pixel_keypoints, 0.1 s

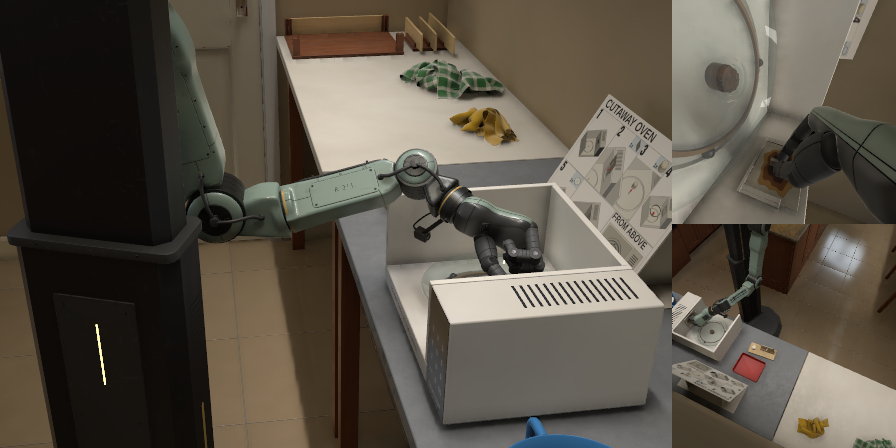R 288 106 1388, 14 82 -56, 99 -7 14, 0, tips 20 48 148, 22 66 149, 8 52 83, -14 48 74. Base. Camera 821, 0 -89 -45

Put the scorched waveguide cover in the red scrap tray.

R664492494674586493689585494t503526489i505477489m500500497r500501498 B500500500
